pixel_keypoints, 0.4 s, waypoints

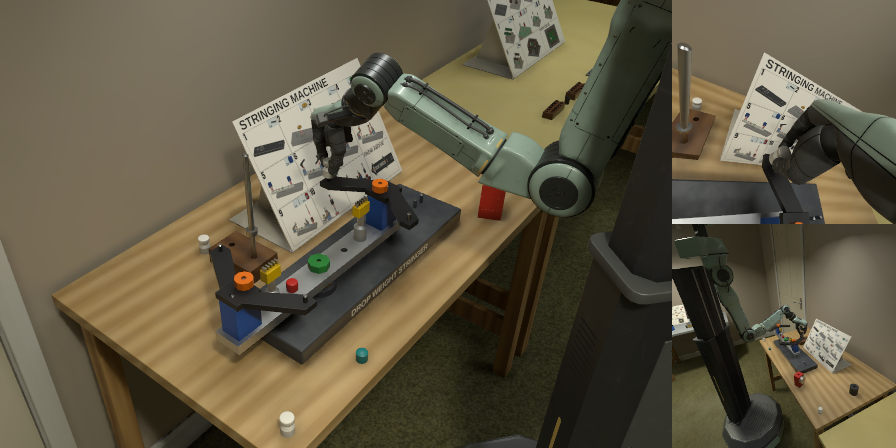R -13 -120 1327, -3 79 61, -47 -55 69, 3, tips 20 41 148, 21 73 150, 9 54 76, -14 51 68. Base. Camera 895, 1 -81 -59

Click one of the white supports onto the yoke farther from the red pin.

R494332503494415504491409501t502524491i504477491m500500500r500500500 B500500500
